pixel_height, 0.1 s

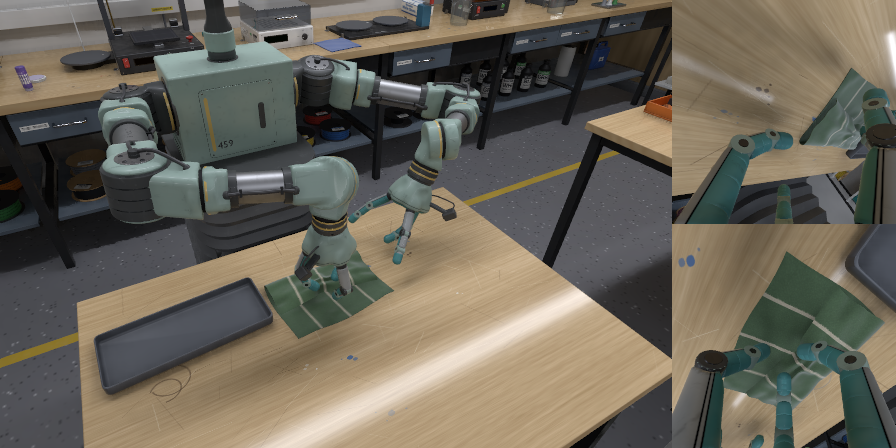R -15 588 573, -2 100 5, -54 -5 84, 35, tips 0 -26 145, 22 13 145, -22 13 145. L 112 597 718, -40 88 -24, 7 -24 -97, 111, tips 0 96 140, -2 2 139, -79 -46 143. Base. Camera 628, 0 61 79, 100 0 0

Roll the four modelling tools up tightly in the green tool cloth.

R331288037500501500492t500505499i493496498m506496498 L387239030500500500501t500500500i501499500m500500500 B500500500
